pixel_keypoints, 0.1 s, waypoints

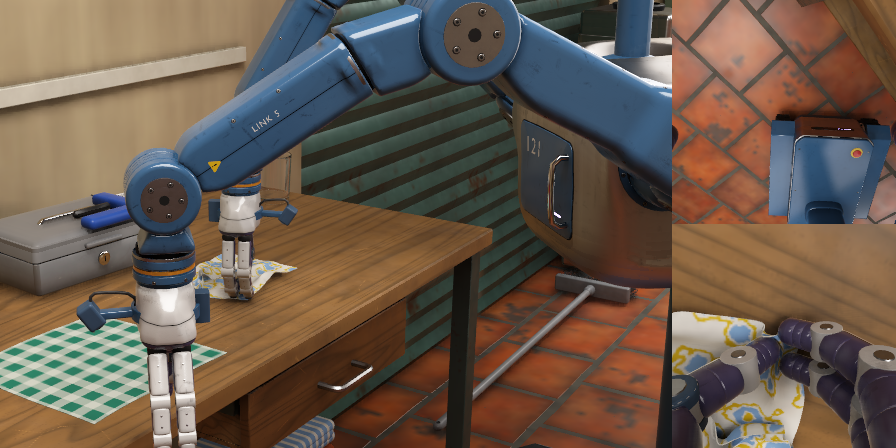R -139 94 1581, -1 96 28, -11 28 -95, 0, tips 0 -11 144, 12 5 145, -12 4 145. L -166 193 1066, -1 96 29, -22 -29 93, 126, tips 0 75 145, 12 -74 147, -12 -74 147. Camera 567, 1 -96 -29

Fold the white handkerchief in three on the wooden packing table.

R403481494409586509399610481t500480501i500527501m500528501 L330620500329740500339840500
